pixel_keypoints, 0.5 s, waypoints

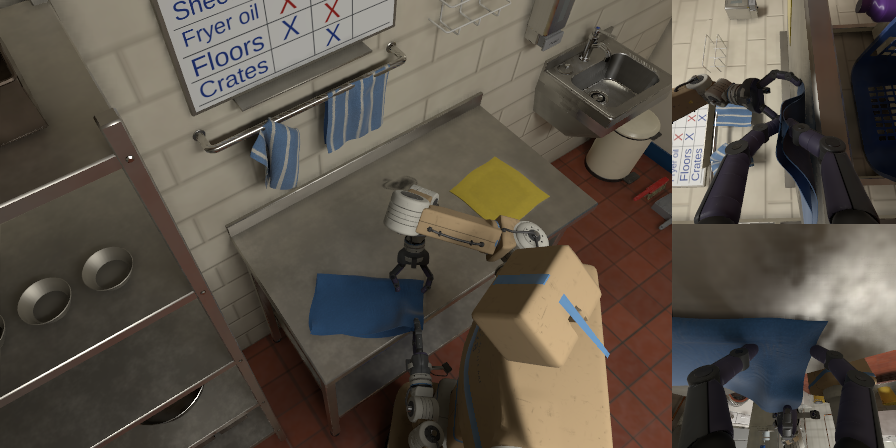R 227 195 1556, 1 86 51, 100 3 -7, 60, tips 0 -38 146, 0 39 146. L 229 288 1463, 1 -83 56, 3 56 83, 0, tips 0 7 147, 0 -9 149. Camera 2299, -3 -56 -83

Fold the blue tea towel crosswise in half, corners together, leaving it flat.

R576546502563594502583596502t500505500i500495501 L582710500578651500579647500t500469480i500544468
